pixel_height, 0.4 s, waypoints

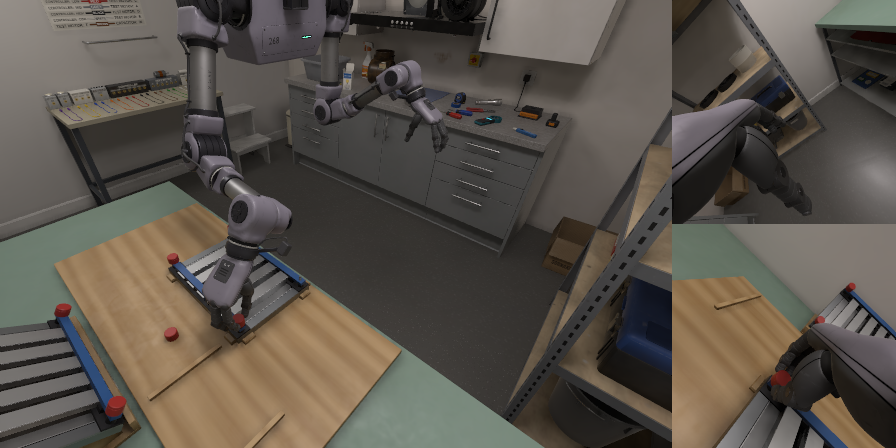R -191 561 422, 1 100 -1, -48 0 -88, 18, tips 14 29 124, 22 62 126, 5 63 125, -12 43 55, -28 40 51. L 295 421 1024, 0 100 0, -75 0 66, 96, tips 15 12 123, 26 -105 124, 5 -106 125, -16 -106 122, -40 -102 103. Base. Camera 634, 1 60 80, 100 -2 0

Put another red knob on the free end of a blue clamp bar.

R238318071501599501486t501513497i499490497m500493498r500500500l500500500 L422142213500500500500t500500500 B500500500
